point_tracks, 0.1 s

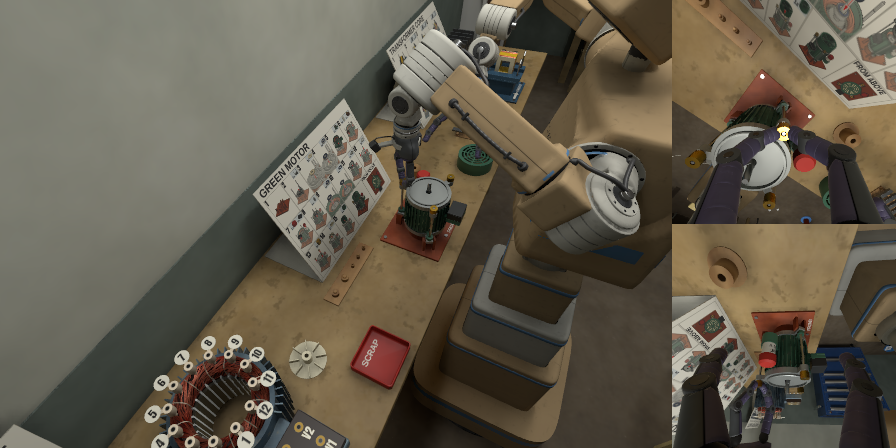R 314 -214 1048, -23 90 36, 82 38 -43, 126, tips 0 -75 146, 0 74 147. L 174 -115 994, 9 65 76, -23 -73 65, 6, tips 0 12 145, 0 -11 145. Base. Camera 862, -9 -65 -76
0: (466.5, 99.0, 1.005)
1: (426.1, 136.6, 1.079)
2: (477.3, 152.3, 1.017)
3: (0.000, -0.075, 0.146)
4: (0.000, 0.074, 0.147)
10: (404.8, 140.4, 0.903)
11: (400.8, 174.8, 1.003)
12: (404.3, 181.4, 0.986)
13: (0.000, 0.012, 0.145)
14: (0.000, -0.011, 0.145)
base: (0.000, 0.000, 0.000)

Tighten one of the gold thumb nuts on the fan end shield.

0: (466.5, 99.0, 1.005)
1: (426.1, 136.6, 1.079)
2: (477.2, 152.3, 1.018)
10: (404.7, 141.2, 0.905)
11: (401.2, 176.3, 1.002)
12: (403.9, 181.3, 0.989)
13: (0.000, 0.004, 0.142)
14: (0.000, 0.000, 0.141)
